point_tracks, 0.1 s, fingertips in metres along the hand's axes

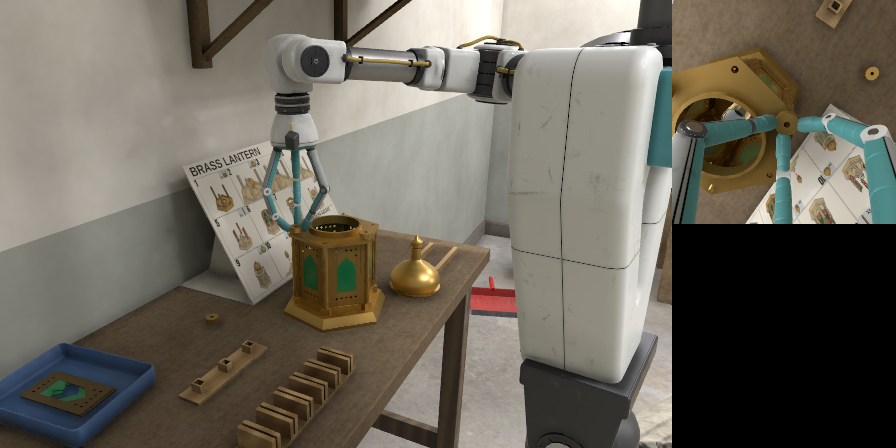R -71 0 998, 1 94 33, -89 -14 44, 15, tips 0 -14 199, 12 14 199, -8 4 199. Base. Camera 511, -1 -94 -33
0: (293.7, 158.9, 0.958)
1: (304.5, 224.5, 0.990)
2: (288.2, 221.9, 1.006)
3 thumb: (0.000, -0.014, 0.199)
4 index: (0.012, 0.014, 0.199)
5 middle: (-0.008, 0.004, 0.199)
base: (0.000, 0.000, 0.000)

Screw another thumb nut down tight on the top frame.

0: (293.7, 158.8, 0.955)
1: (298.3, 225.1, 0.986)
2: (294.0, 221.9, 1.003)
3 thumb: (0.000, 0.004, 0.193)
4 index: (-0.009, -0.002, 0.190)
5 middle: (0.010, -0.004, 0.191)
